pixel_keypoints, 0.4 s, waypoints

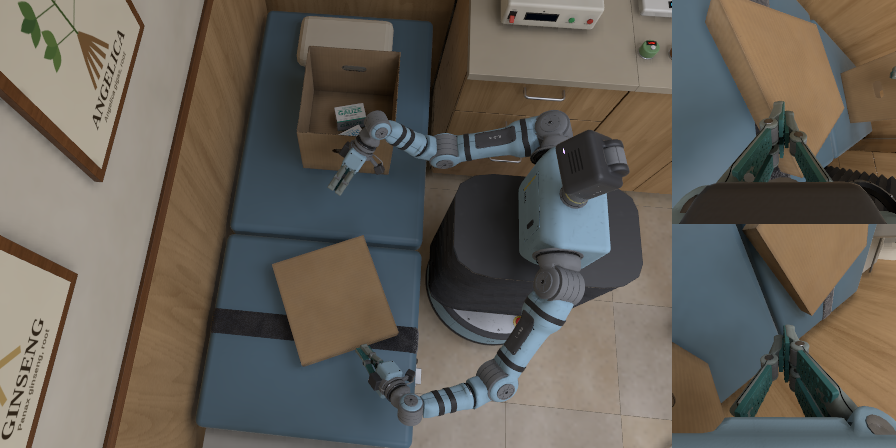R 3 -109 1543, -47 67 57, -30 49 -82, 0. L 83 359 1500, -45 -46 77, 17 -89 -43, 0. Camera 2211, -2 -33 -94

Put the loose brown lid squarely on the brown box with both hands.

R521424525503467522503473523 L563746517542693509540700511
